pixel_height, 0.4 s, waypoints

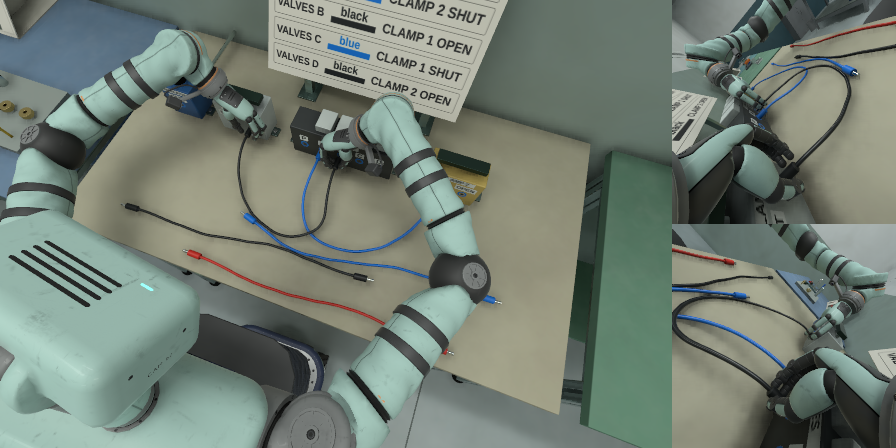R -2 643 398, 0 100 -1, -94 0 35, 8, tips 13 27 104, 21 48 105, 6 48 105. L -205 643 483, 0 100 0, -94 0 35, 25, tips 13 -21 105, 20 -58 105, 5 -58 105. Base. Camera 687, 0 93 37, 100 0 0

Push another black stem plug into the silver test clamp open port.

R337159044500500500492t504534482i495483492m498482489 L247131045500500500499t500500499i500499499m500500500
